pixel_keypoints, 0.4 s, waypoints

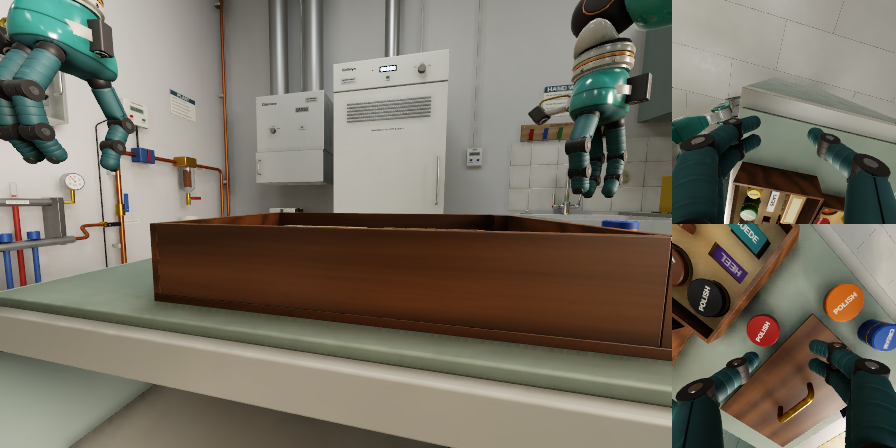R 359 -56 363, -4 100 6, 86 0 51, 54, tips 0 -36 145, 12 35 147, -12 35 147. L -282 -79 283, 0 100 9, 5 -9 99, 51, tips 0 35 146, 12 -33 147, -12 -33 147. Base. Camera 943, 0 -100 -9

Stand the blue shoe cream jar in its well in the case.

R788341682778445674785452680t500500500i500500500m500500500 L235220501277400508205381492t500500500i500500500m500500500 B500500500
